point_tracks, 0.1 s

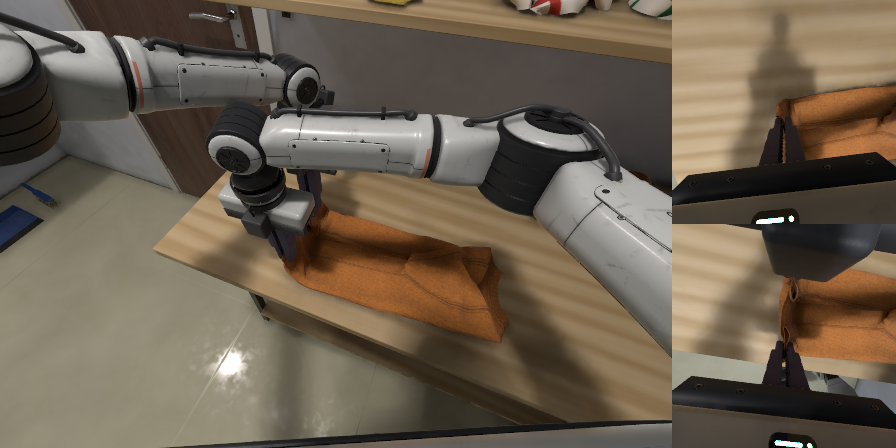R -89 53 530, 6 57 82, 94 25 -23, 6. L -48 -44 608, 5 60 80, 94 24 -24, 6. Base. Head -3 52. Camera 1295, 0 -62 -78
0: (271.1, 212.8, 0.431)
1: (280.3, 249.6, 0.533)
2: (293.2, 253.4, 0.526)
10: (304.8, 158.4, 0.512)
11: (317.9, 203.7, 0.605)
12: (306.8, 201.0, 0.611)
base: (0.000, 0.000, 0.000)
head: (-0.052, 0.901)

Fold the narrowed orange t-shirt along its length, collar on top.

0: (281.0, 210.4, 0.413)
1: (287.8, 247.4, 0.516)
2: (301.8, 251.7, 0.510)
10: (314.9, 153.8, 0.494)
11: (326.1, 200.7, 0.588)
12: (314.0, 197.6, 0.594)
